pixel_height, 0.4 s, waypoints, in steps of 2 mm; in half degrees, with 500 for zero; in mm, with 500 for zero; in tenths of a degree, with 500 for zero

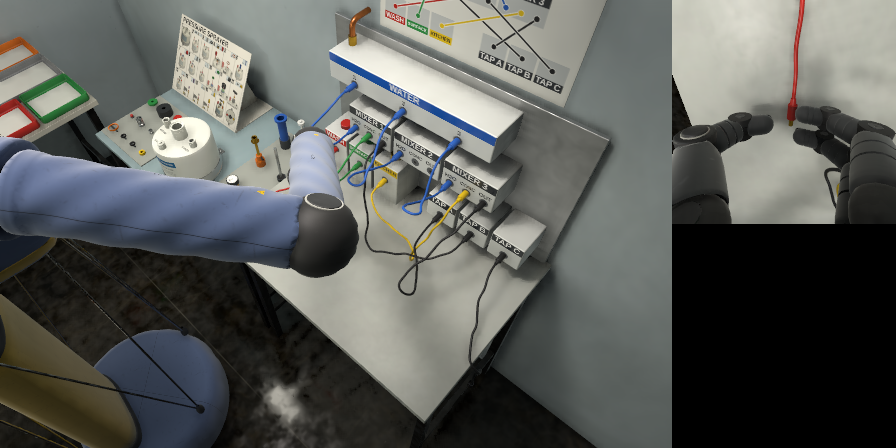R -109 1109 763, 8 100 -5, 70 -2 72, 24, tips 0 -24 159, 15 22 160, -15 22 160. Base. Camera 1961, -5 80 60, 100 6 0

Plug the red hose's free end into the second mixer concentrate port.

R324243417500505500501t500500500i500500500m500500500 B500500500
